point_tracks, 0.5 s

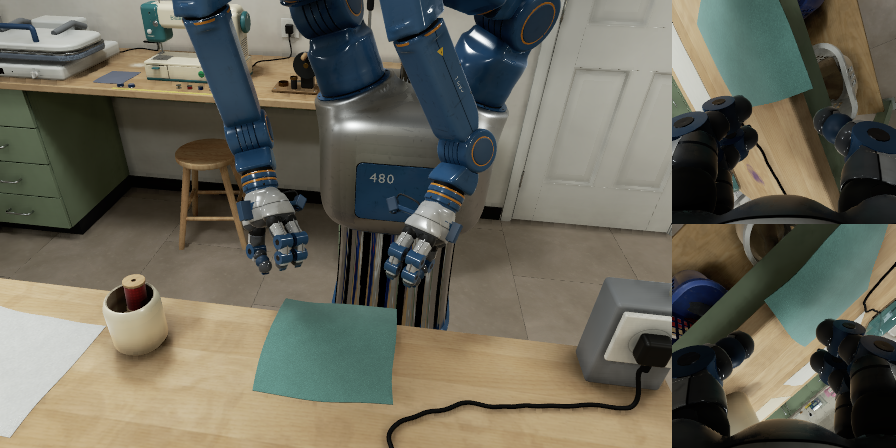R -100 57 818, 22 97 -8, 64 -20 -74, 48, tips 0 -36 116, 15 35 118, -15 35 118. L 120 77 791, -42 91 0, 42 19 89, 48, tips 0 36 116, 15 -35 117, -15 -34 117. Camera 569, 1 -83 -55
0: (260.1, 187.6, 0.827)
1: (263.9, 260.2, 0.843)
2: (286.5, 254.0, 0.792)
3: (0.000, -0.036, 0.116)
4: (0.015, 0.035, 0.118)
5: (-0.015, 0.035, 0.118)
10: (440.4, 203.1, 0.791)
11: (415.0, 272.8, 0.822)
12: (403.2, 268.5, 0.761)
13: (0.000, 0.036, 0.116)
14: (0.015, -0.035, 0.117)
15: (-0.015, -0.034, 0.117)

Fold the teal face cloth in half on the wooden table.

0: (262.4, 192.4, 0.858)
1: (272.3, 263.0, 0.859)
2: (285.3, 252.1, 0.801)
4: (0.015, 0.035, 0.117)
5: (-0.015, 0.035, 0.117)
10: (441.1, 207.8, 0.823)
11: (412.5, 275.8, 0.835)
12: (402.5, 264.5, 0.777)
14: (0.015, -0.034, 0.118)
15: (-0.015, -0.034, 0.118)
